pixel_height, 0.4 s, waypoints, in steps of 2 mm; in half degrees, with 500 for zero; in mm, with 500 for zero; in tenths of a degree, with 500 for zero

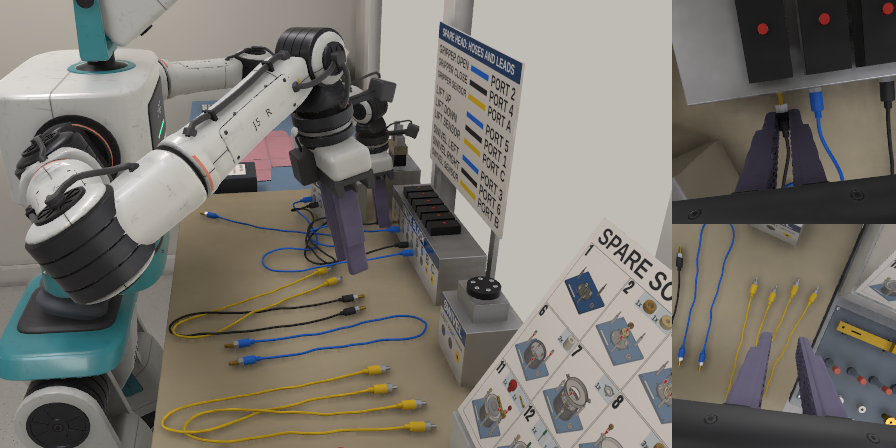R 22 395 730, 18 98 8, 39 0 -92, 27. L 107 609 1295, 15 99 3, 16 0 -99, 12. Base. Camera 1497, 0 43 90, 100 -1 0

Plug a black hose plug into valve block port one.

R350255551 L385218444500500500488 B500500500
